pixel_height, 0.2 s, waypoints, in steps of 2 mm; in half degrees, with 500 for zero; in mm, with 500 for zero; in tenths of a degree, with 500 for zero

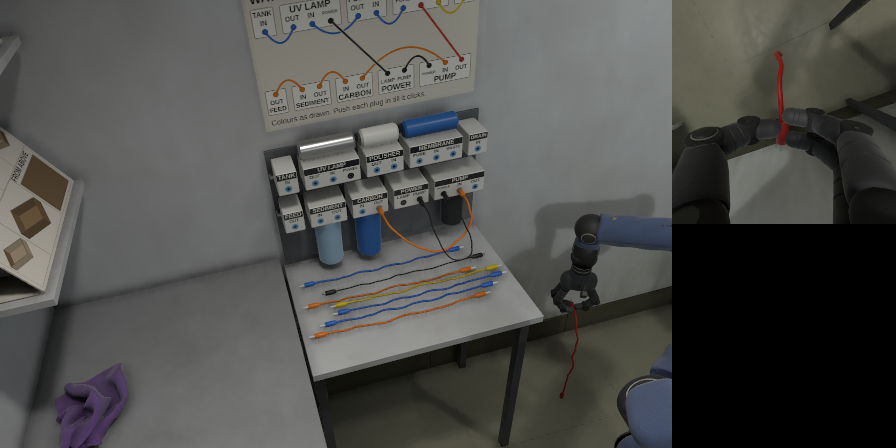R 667 1428 1302, 0 100 0, -98 0 21, 2, tips 0 -15 158, 15 7 162, -15 12 160. Base. Camera 1883, -6 61 79, 100 9 0

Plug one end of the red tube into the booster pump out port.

R572303239500500500498t500511494i500489493m500490495 B500500500
